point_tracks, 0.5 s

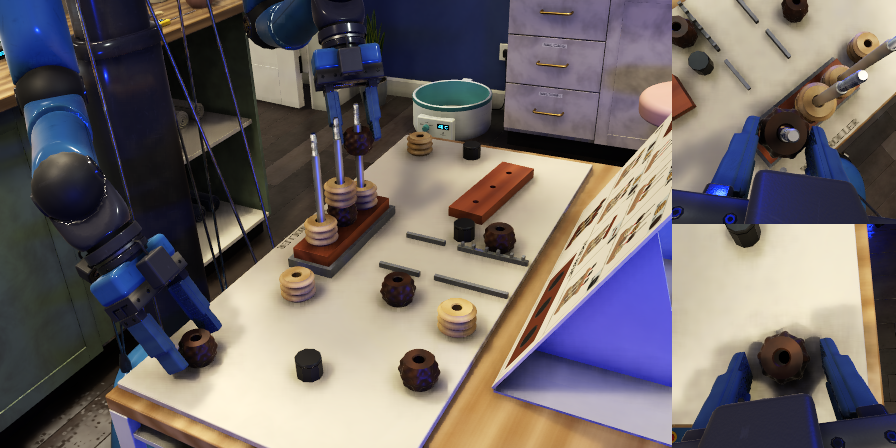R -168 137 838, 56 80 22, -40 49 -78, 62. L 30 -128 1032, 15 99 -4, -98 14 -11, 43. Base. Camera 559, -7 -86 -50
0: (125.9, 259.6, 0.812)
1: (208.9, 320.2, 0.870)
2: (169.7, 363.9, 0.806)
10: (343.6, 51.1, 1.036)
11: (334.2, 136.1, 1.028)
12: (377.4, 130.5, 1.035)
base: (0.000, 0.000, 0.000)

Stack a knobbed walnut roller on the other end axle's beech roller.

0: (126.0, 261.3, 0.813)
1: (199.9, 331.6, 0.856)
2: (179.8, 354.2, 0.823)
10: (344.1, 88.1, 1.066)
11: (330.7, 171.6, 1.057)
12: (381.9, 164.5, 1.066)
